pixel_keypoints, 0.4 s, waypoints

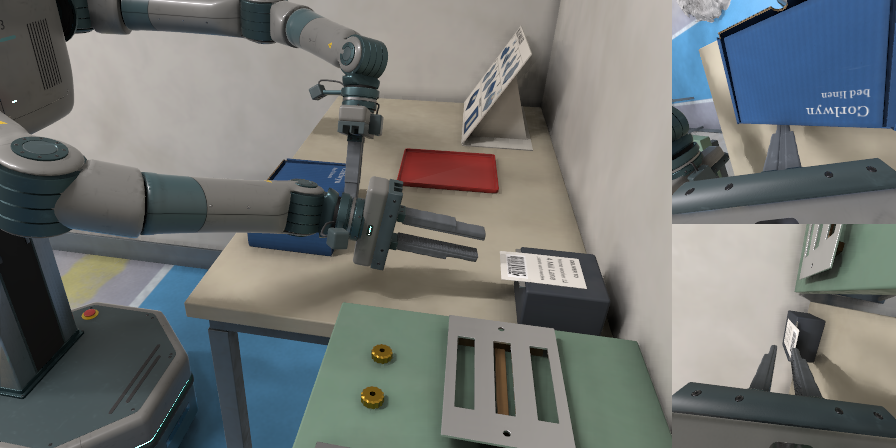R 199 28 801, 98 20 -1, -17 84 51, 26. L 27 -44 1016, -9 99 10, 20 -8 98, 0. Base. Camera 1313, -1 -87 -50

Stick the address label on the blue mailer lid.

R571527512 L519366500515463503513463497
